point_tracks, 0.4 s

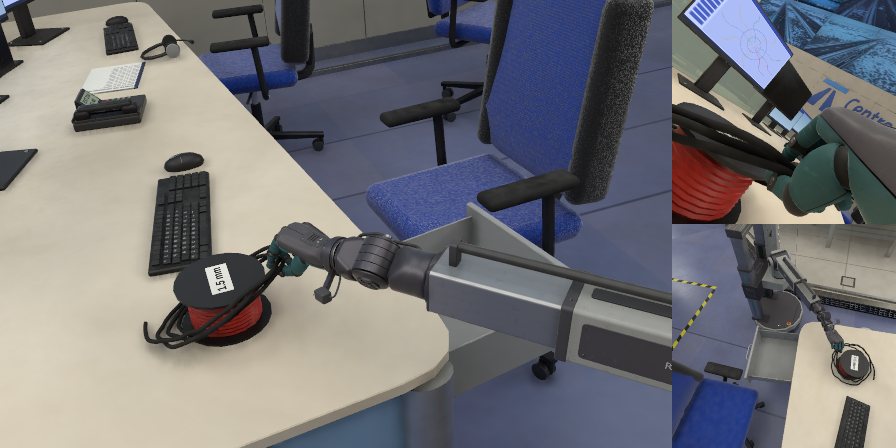R -108 75 1246, -46 46 76, -64 -76 7, 0, tips 22 44 120, 22 55 121, 6 30 91, -8 26 82, -17 29 64. Camera 1555, -9 -85 -52
0: (303.8, 234.9, 1.155)
1: (278.8, 268.6, 1.246)
2: (271.8, 260.1, 1.247)
3: (0.022, 0.044, 0.120)
4: (0.022, 0.055, 0.121)
5: (0.006, 0.030, 0.091)
6: (-0.008, 0.026, 0.082)
7: (-0.017, 0.029, 0.064)

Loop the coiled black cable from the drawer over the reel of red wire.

0: (308.0, 235.6, 1.153)
1: (282.8, 269.5, 1.244)
2: (275.8, 261.0, 1.245)
3: (0.023, 0.057, 0.113)
4: (0.021, 0.047, 0.117)
5: (0.006, 0.031, 0.092)
7: (-0.016, 0.029, 0.064)
